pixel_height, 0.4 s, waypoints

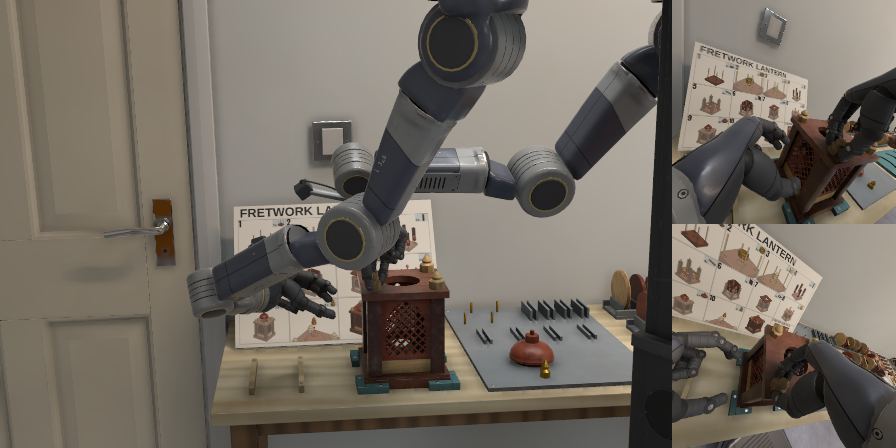R 53 393 1353, 0 100 0, 39 0 92, 18, tips 14 29 124, 24 61 125, 7 63 125, -10 42 56, -22 41 51. L -26 437 1368, 86 49 13, 3 22 -98, 51, tips 15 -14 125, 24 -80 126, 6 -80 126, -10 -40 66, -21 -39 59. Base. Camera 581, -1 21 98, 100 3 0

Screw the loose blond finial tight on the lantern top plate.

R372279188500527500485t502520494i498489496m499490496r500499501l501499501 L327302144500500500501t500500500i500500500m500500500r500500500l500500500 B500500500
